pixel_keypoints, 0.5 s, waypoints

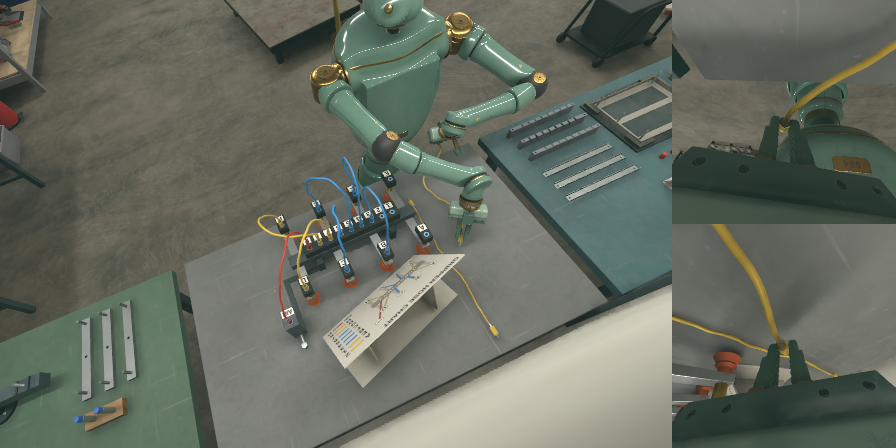R 426 41 1103, 1 82 57, 96 15 -23, 15. L 400 -327 1275, 4 2 100, -98 19 3, 15. Base. Camera 1087, -13 -48 -87

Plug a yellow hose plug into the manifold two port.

R637455456623487487629492487 L628338441616369442621367442
